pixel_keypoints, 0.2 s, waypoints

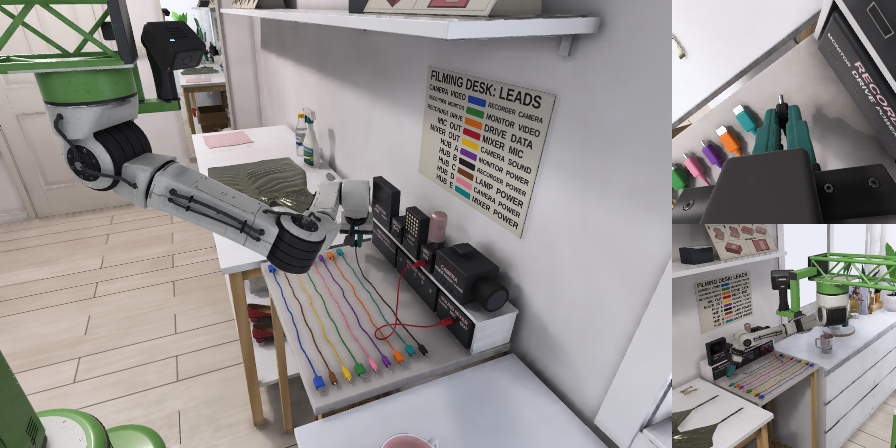R 62 54 1233, 4 59 80, 100 3 -7, 11. Base. Camera 1492, -1 -88 -48

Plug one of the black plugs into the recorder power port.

R518489499517525499524525497 B500500500
